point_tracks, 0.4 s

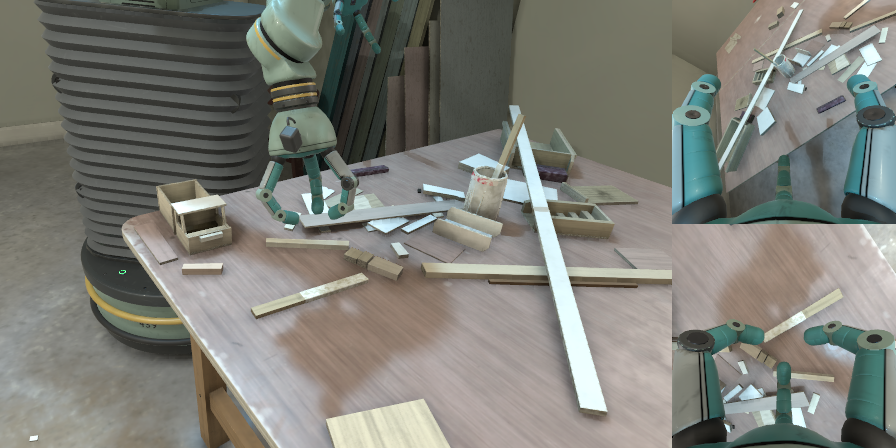R -28 -8 633, 16 96 23, -82 0 57, 48, tips 0 -32 133, 28 16 133, -27 16 133. L 82 -470 1081, 44 81 -39, -87 28 -40, 142, tips 0 82 147, 71 -41 147, -71 -41 147. Camera 437, 8 -87 -49
0: (299.8, 130.2, 0.606)
1: (335.0, 217.0, 0.614)
2: (296.1, 217.4, 0.653)
3: (0.000, -0.032, 0.133)
4: (0.028, 0.016, 0.133)
5: (-0.027, 0.016, 0.133)
10: (346.8, -6.4, 1.127)
11: (339.6, 28.7, 1.049)
12: (397.4, 21.2, 1.113)
13: (0.000, 0.082, 0.147)
14: (0.071, -0.041, 0.147)
15: (-0.071, -0.041, 0.147)

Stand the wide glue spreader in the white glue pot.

0: (283.0, 171.9, 0.585)
1: (302.9, 263.6, 0.609)
2: (274.5, 247.0, 0.656)
4: (0.028, 0.016, 0.132)
5: (-0.028, 0.016, 0.133)
10: (346.8, -6.4, 1.127)
11: (339.7, 28.8, 1.049)
12: (397.5, 21.3, 1.113)
